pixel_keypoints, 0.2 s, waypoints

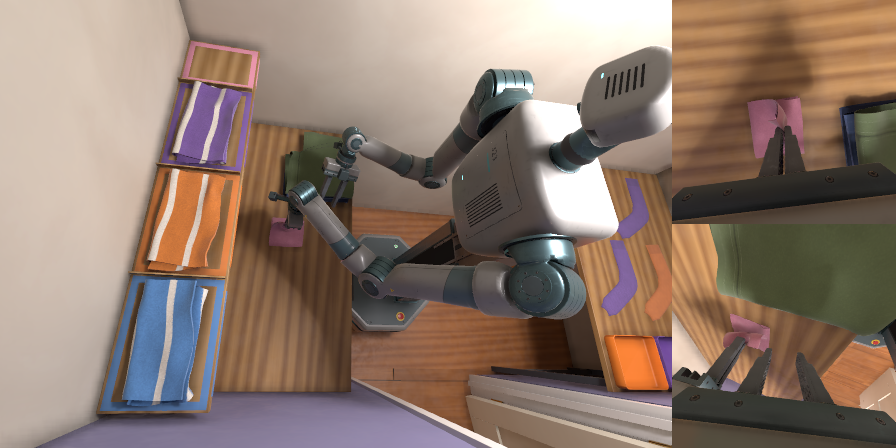R -34 -83 1210, -37 78 51, 90 16 40, 44. L -179 -2 1205, -30 34 89, 0 -94 35, 4. Base. Camera 1202, 17 -34 -92

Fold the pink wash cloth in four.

R502425500482463500498468500 L457477514452490514451503510 B500500500
